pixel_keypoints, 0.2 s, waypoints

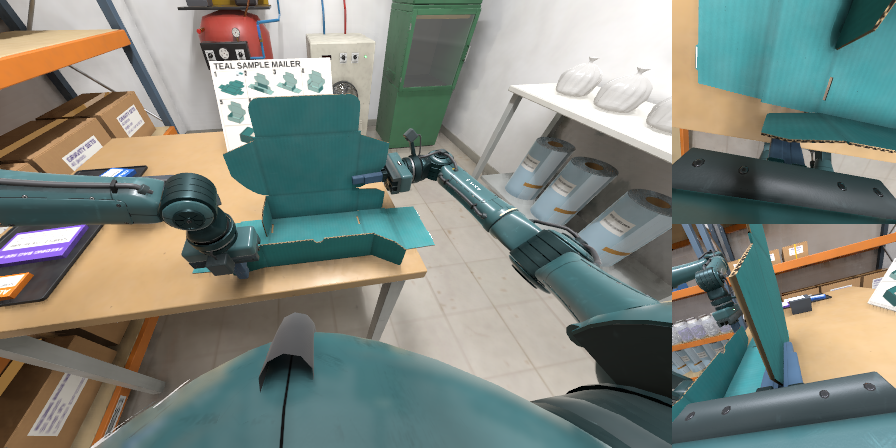R 51 -113 556, -99 16 -4, -14 -72 68, 2. L -194 100 465, 1 62 78, 99 -12 8, 0. Base. Camera 433, 0 -69 -72

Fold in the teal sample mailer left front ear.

R566421505520436509518431500 L375491563415538550403542556 B500500500
